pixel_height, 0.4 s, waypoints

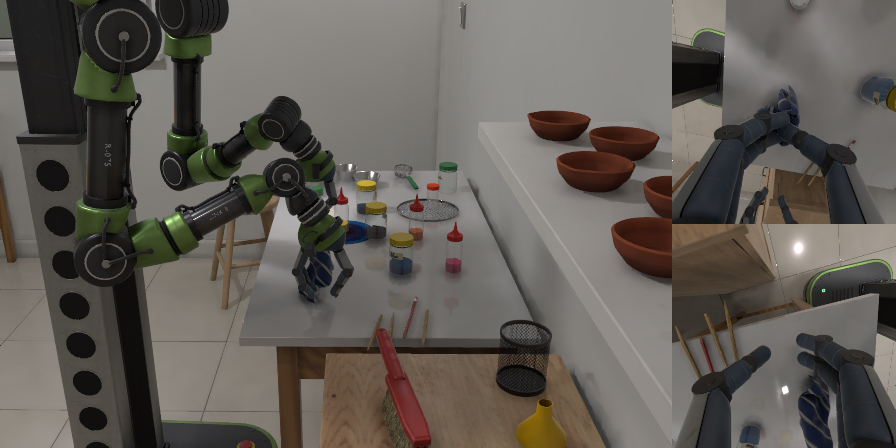R -32 627 1230, 0 100 0, -98 0 18, 28, tips 0 -23 145, 12 22 147, -12 22 147. L -52 564 1457, -1 100 1, 99 0 12, 0, tips 0 2 141, 12 -3 143, -12 -7 145. Base. Camera 728, 0 37 93, 100 1 0

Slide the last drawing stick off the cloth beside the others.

R316294086501494500501t500500500i500500500m500500500 L316243083500497500500t500488494i500509496m500515493 B500500500
